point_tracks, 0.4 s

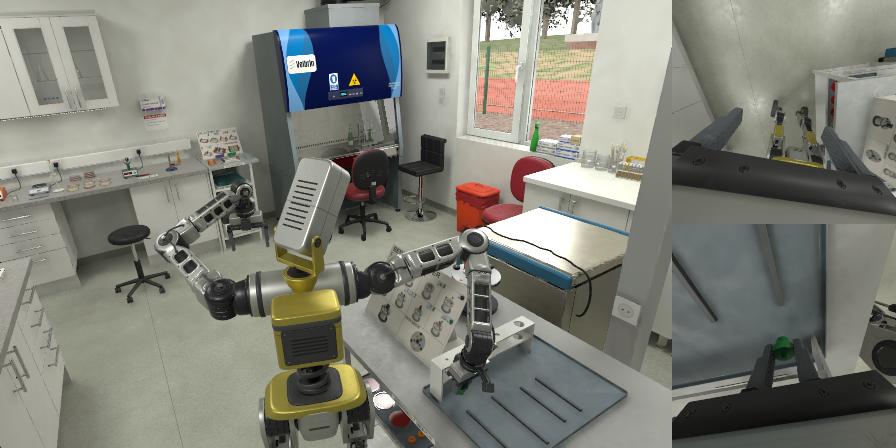R 367 483 1230, -6 80 60, -88 24 -41, 26. L -307 77 1498, 7 92 39, 99 -12 11, 110. Base. Camera 1004, -7 -92 -39
0: (469.8, 362.3, 1.158)
1: (465.2, 383.5, 1.239)
2: (453.4, 389.8, 1.220)
10: (244.5, 213.3, 1.452)
11: (267.7, 242.0, 1.505)
12: (231.3, 246.5, 1.492)
base: (0.000, 0.000, 0.000)

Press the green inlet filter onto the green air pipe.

0: (471.6, 357.2, 1.145)
1: (463.5, 380.6, 1.222)
2: (458.1, 383.5, 1.213)
